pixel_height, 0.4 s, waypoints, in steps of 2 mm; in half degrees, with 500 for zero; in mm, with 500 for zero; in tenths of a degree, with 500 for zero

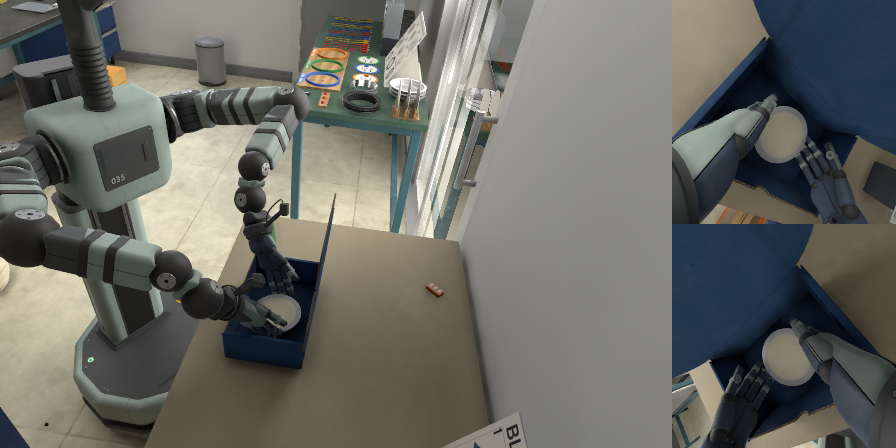R -76 715 638, 31 24 92, 33 88 -35, 25, tips 47 87 63, 22 121 81, 4 129 84, -15 123 81. L -73 716 664, 8 24 -97, -41 -88 -25, 24, tips 46 -87 62, 23 -120 81, 4 -127 88, -15 -121 83. Base. Camera 1628, 6 62 78, 100 -9 0

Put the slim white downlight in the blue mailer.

R269294455501500500499t501500499i500499501m500499504r501497503 L272286456499500500500t499500500i500500500m499500500r499499497 B500500500
